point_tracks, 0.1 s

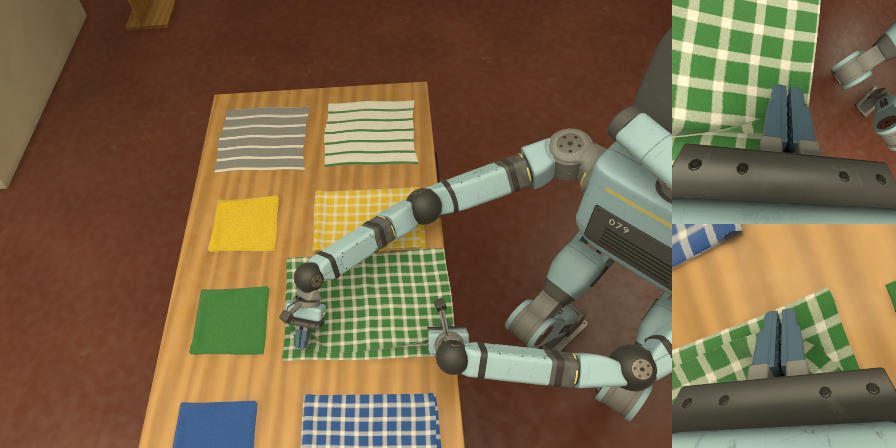R -88 305 1525, -11 98 16, -96 -15 23, 2. L 278 267 1510, 7 -20 98, 100 -4 -8, 2. Camera 1433, -10 -59 -80
0: (305.8, 296.5, 1.506)
1: (305.2, 342.0, 1.523)
2: (297.0, 340.3, 1.528)
10: (449.0, 346.7, 1.393)
11: (447.9, 327.4, 1.509)
12: (439.4, 327.6, 1.511)

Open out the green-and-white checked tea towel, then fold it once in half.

0: (306.4, 299.5, 1.510)
1: (305.7, 344.9, 1.527)
2: (297.3, 343.1, 1.532)
10: (448.4, 348.7, 1.398)
11: (448.0, 329.5, 1.514)
12: (439.0, 329.7, 1.516)
